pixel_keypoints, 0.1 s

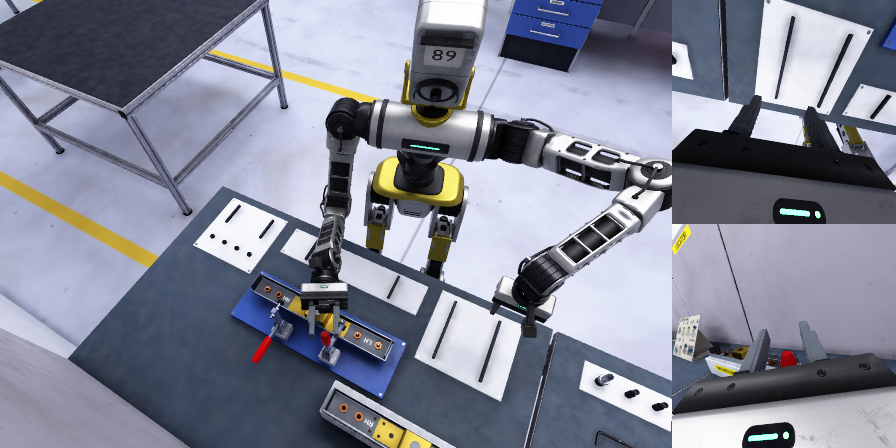R -27 240 869, 1 68 -73, -100 2 1, 42. L 406 215 914, 6 57 82, -87 -37 31, 61. Base. Camera 1067, -5 -57 -82

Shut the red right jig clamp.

R488592489 L689603500 B500500500
